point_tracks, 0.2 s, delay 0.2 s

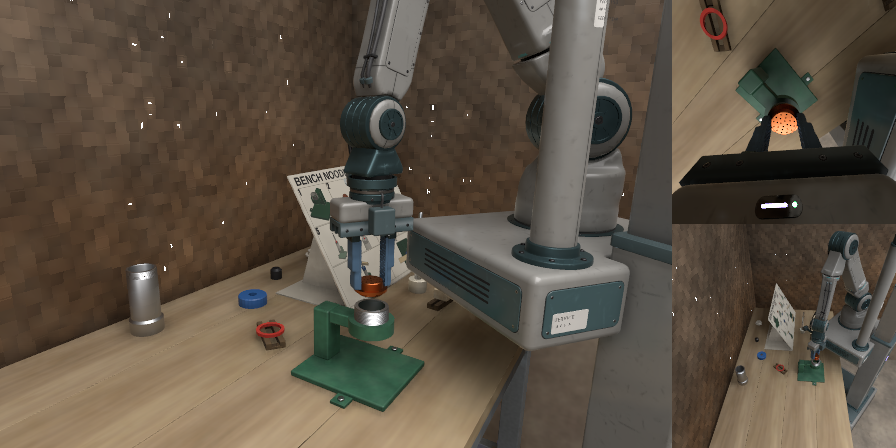R 51 80 671, 1 97 25, 94 -9 32, 36. Base. Camera 390, 0 -97 -24
0: (370.7, 197.5, 0.641)
1: (351.9, 279.7, 0.662)
2: (386.8, 274.9, 0.680)
base: (0.000, 0.000, 0.000)

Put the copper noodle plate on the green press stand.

0: (371.8, 202.3, 0.634)
1: (355.9, 284.9, 0.656)
2: (384.9, 280.9, 0.671)
